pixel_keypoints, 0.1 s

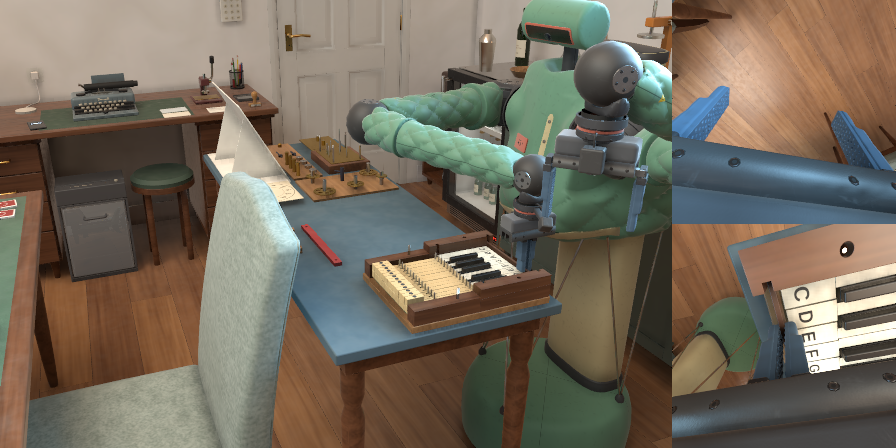R 414 90 1492, 2 92 39, -94 16 -32, 5. L 376 -14 1010, 2 92 39, 87 18 -46, 110. Camera 1557, -2 -92 -39

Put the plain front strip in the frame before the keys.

R691488501689562500682564502 L760369500
